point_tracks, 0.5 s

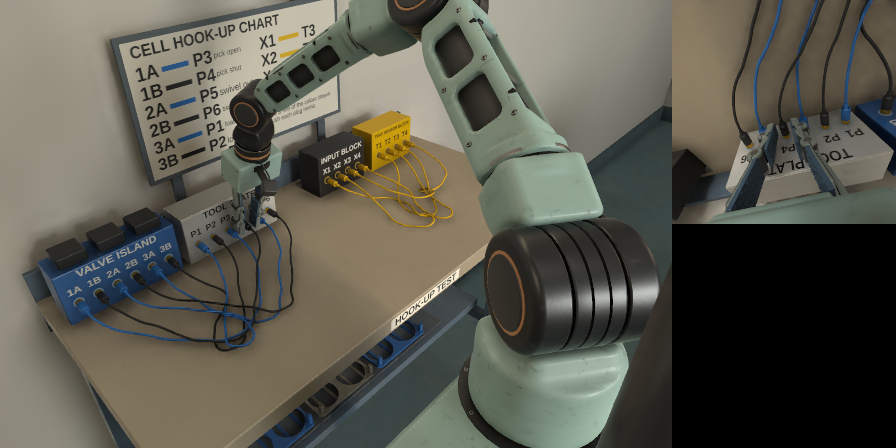R -181 -7 1042, -18 67 72, -72 41 -56, 25. Base. Camera 620, -4 -83 -55
0: (249.4, 176.1, 0.956)
1: (255.1, 215.2, 1.055)
2: (237.1, 224.2, 1.030)
base: (0.000, 0.000, 0.000)

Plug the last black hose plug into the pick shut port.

0: (255.2, 152.4, 0.866)
1: (262.4, 197.7, 0.965)
2: (240.6, 208.0, 0.937)
